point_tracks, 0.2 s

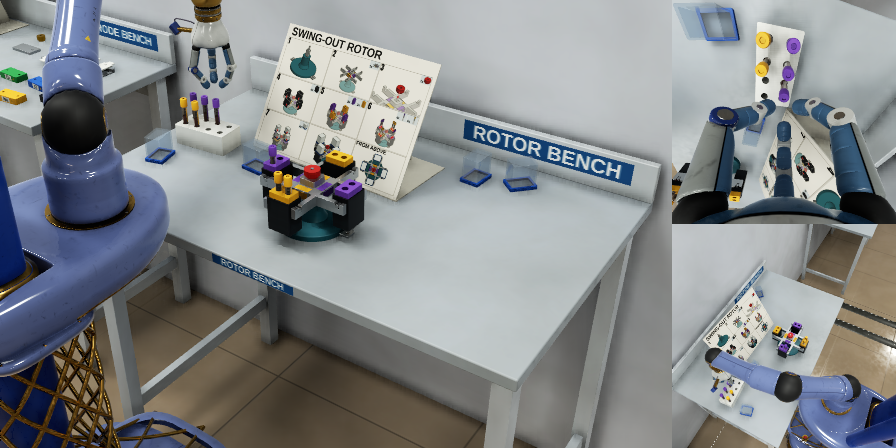R -283 -333 2004, 1 84 54, 78 -34 52, 24, tips 0 -20 147, 17 10 147, -18 10 147. Base. Camera 943, -1 -85 -53
0: (208.6, 29.7, 1.940)
1: (204.9, 81.9, 1.993)
2: (221.0, 77.2, 2.016)
3: (0.000, -0.020, 0.147)
4: (0.017, 0.010, 0.147)
5: (-0.018, 0.010, 0.147)
base: (0.000, 0.000, 0.000)

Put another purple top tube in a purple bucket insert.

0: (208.7, 30.8, 1.941)
1: (205.1, 82.9, 1.994)
2: (221.1, 78.2, 2.017)
3: (0.000, -0.019, 0.147)
4: (0.016, 0.009, 0.147)
5: (-0.017, 0.010, 0.147)
